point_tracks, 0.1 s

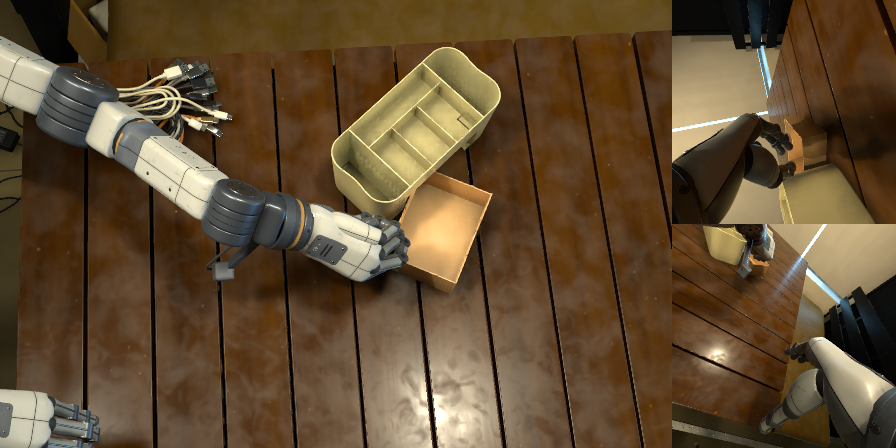R -331 221 1116, -2 33 94, 100 5 1, 96, tips 15 -12 123, 21 106 124, 4 106 125, -13 107 122, -28 104 102. L 59 9 1247, 56 -32 76, -68 -70 21, 16, tips 15 -31 124, 24 -62 125, 6 -62 125, -10 -40 66, -21 -39 60. Camera 1266, 2 -32 -95
0: (5.3, 404.9, 1.003)
1: (-16.1, 419.1, 1.116)
2: (88.5, 424.4, 1.117)
3: (0.015, -0.012, 0.123)
4: (0.021, 0.106, 0.124)
5: (0.004, 0.106, 0.125)
6: (-0.013, 0.107, 0.122)
7: (-0.028, 0.104, 0.102)
10: (328.0, 263.9, 1.155)
11: (373.0, 220.1, 1.250)
12: (393.0, 240.6, 1.243)
13: (0.015, -0.031, 0.124)
14: (0.024, -0.062, 0.125)
15: (0.006, -0.062, 0.125)
16: (-0.010, -0.040, 0.066)
17: (-0.021, -0.039, 0.060)

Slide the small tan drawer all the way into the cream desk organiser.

10: (318.0, 270.6, 1.154)
11: (367.3, 219.5, 1.242)
12: (385.7, 242.4, 1.238)
13: (0.015, -0.030, 0.124)
15: (0.007, -0.063, 0.125)
17: (-0.022, -0.039, 0.059)
